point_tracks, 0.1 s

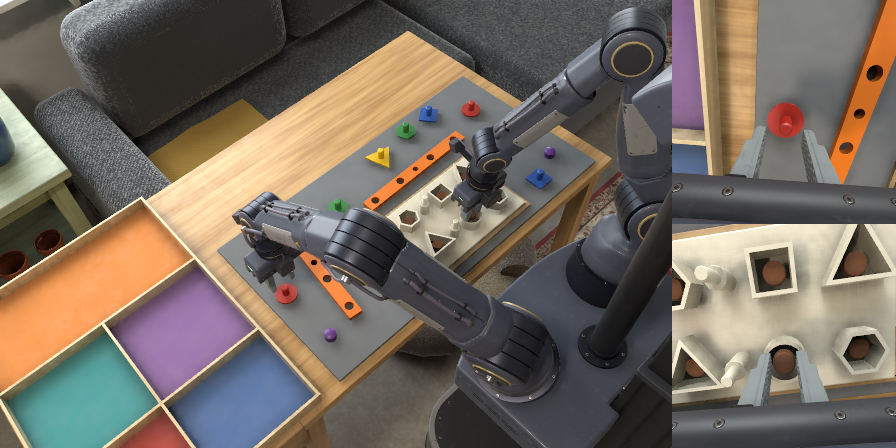R 298 -29 1443, 0 51 86, 78 -54 31, 25. L -114 115 1356, 7 58 81, 75 -56 34, 36. Base. Camera 1233, -7 -58 -81
0: (480.3, 179.1, 1.340)
1: (462.7, 215.2, 1.436)
2: (477.2, 204.4, 1.450)
10: (271.4, 246.5, 1.259)
11: (290.5, 270.5, 1.366)
12: (269.3, 286.6, 1.347)
base: (0.000, 0.000, 0.000)

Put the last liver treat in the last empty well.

0: (480.3, 179.1, 1.340)
1: (460.6, 216.7, 1.434)
2: (479.2, 202.9, 1.452)
